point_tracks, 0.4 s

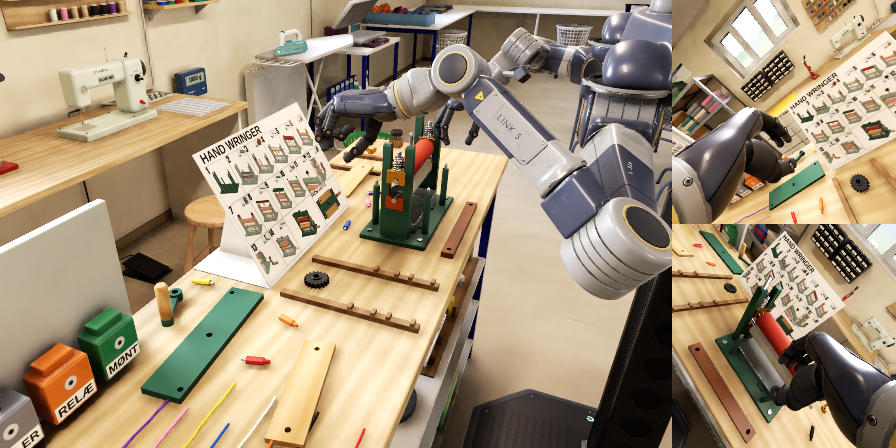R 286 -199 1208, -5 89 45, -100 -3 -7, 37, tips 14 21 124, 21 73 126, 4 73 125, -13 74 122, -28 75 109. L 5 -125 851, -39 72 57, 82 55 -14, 24, tips 15 -27 124, 23 -66 125, 6 -67 125, -10 -40 66, -21 -39 60. Base. Camera 600, 0 -88 -47
0: (465.5, 86.6, 1.153)
1: (468.7, 138.7, 1.210)
2: (444.9, 137.8, 1.206)
3: (0.014, 0.021, 0.124)
4: (0.021, 0.073, 0.126)
5: (0.004, 0.073, 0.125)
6: (-0.013, 0.074, 0.122)
7: (-0.028, 0.075, 0.109)
10: (368.8, 84.0, 0.782)
11: (349.1, 154.8, 0.848)
12: (326.9, 140.5, 0.854)
13: (0.015, -0.027, 0.124)
14: (0.023, -0.066, 0.125)
15: (0.006, -0.067, 0.125)
16: (-0.010, -0.040, 0.066)
17: (-0.021, -0.039, 0.060)
base: (0.000, 0.000, 0.000)

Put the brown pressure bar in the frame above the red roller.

0: (468.1, 127.7, 1.171)
1: (473.3, 179.4, 1.212)
2: (448.7, 176.6, 1.225)
3: (0.015, 0.021, 0.124)
6: (-0.013, 0.074, 0.121)
7: (-0.028, 0.076, 0.109)
10: (368.6, 84.3, 0.782)
11: (348.9, 155.1, 0.848)
12: (326.6, 140.7, 0.854)
14: (0.023, -0.067, 0.125)
16: (-0.010, -0.041, 0.065)
